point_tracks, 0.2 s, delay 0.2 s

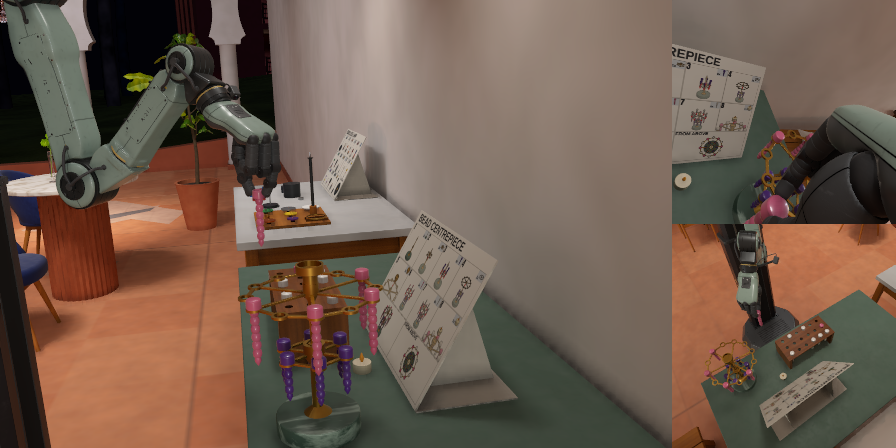R -145 -68 1199, 7 97 23, 82 8 -57, 8, tips 20 37 148, 21 74 149, 8 53 78, -13 51 69. Camera 594, -5 -97 -23
0: (250.7, 121.3, 1.172)
1: (251.3, 186.2, 1.207)
2: (262.6, 186.8, 1.191)
3: (0.020, 0.037, 0.148)
4: (0.021, 0.074, 0.149)
5: (0.008, 0.053, 0.078)
6: (-0.013, 0.051, 0.069)

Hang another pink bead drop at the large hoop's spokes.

0: (244.2, 122.7, 1.093)
1: (246.7, 192.3, 1.125)
2: (255.3, 192.8, 1.113)
3: (0.020, 0.041, 0.147)
4: (0.021, 0.071, 0.148)
